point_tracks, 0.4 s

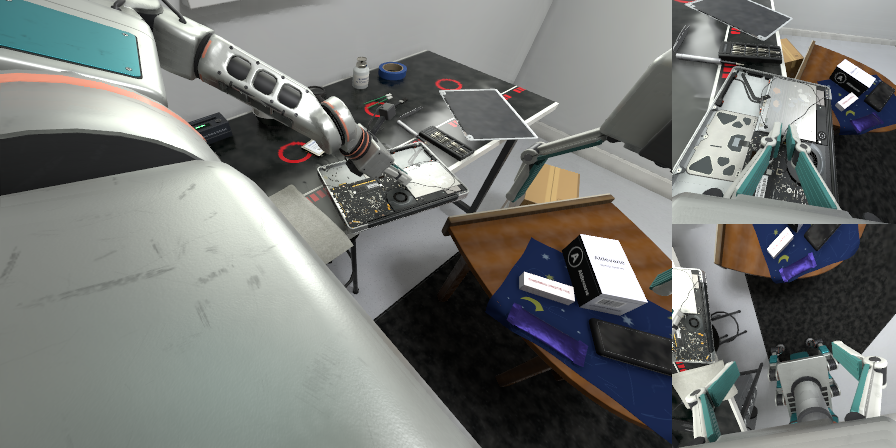R 273 14 319, 0 63 78, 61 62 -50, 144. L 164 -117 700, 67 23 71, 37 72 -58, 10. Camera 511, 0 -63 -78
0: (676.1, 145.5, 0.226)
1: (510.1, 193.9, 0.360)
2: (662.5, 288.2, 0.278)
10: (373.9, 156.3, 0.614)
11: (404.5, 179.4, 0.691)
12: (398.3, 171.9, 0.708)

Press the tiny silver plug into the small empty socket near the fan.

0: (676.0, 145.6, 0.226)
1: (510.1, 194.0, 0.361)
2: (662.5, 288.3, 0.278)
10: (373.8, 158.0, 0.616)
11: (404.4, 180.9, 0.692)
12: (398.2, 173.3, 0.710)
